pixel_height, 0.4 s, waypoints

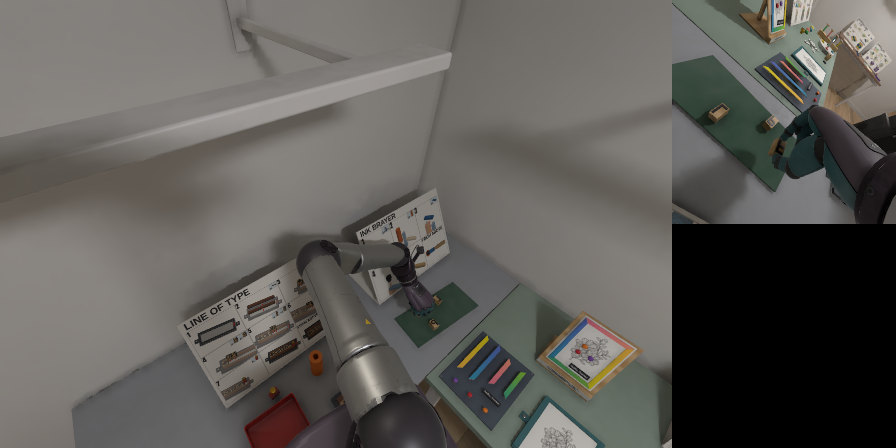R 281 905 534, 0 100 0, 71 -1 -71, 12, tips 15 27 124, 15 65 125, 6 45 63, -10 42 57, -22 41 51. Base. Camera 975, 0 69 73, 100 0 0

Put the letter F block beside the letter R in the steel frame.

R409320095500500500488t501514496i502486496m500500500r500500500l500500500 B500500500
